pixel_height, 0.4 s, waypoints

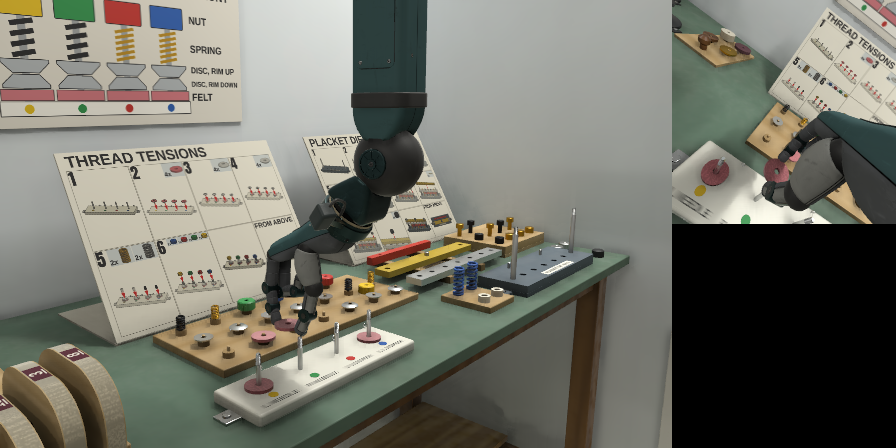R -59 263 701, -12 99 -9, -72 -2 70, 18, tips 15 24 124, 15 69 125, 6 44 67. Camera 341, 0 20 98, 100 0 0

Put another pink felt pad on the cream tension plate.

R298324073500500500486t500505499i500495499m500500500
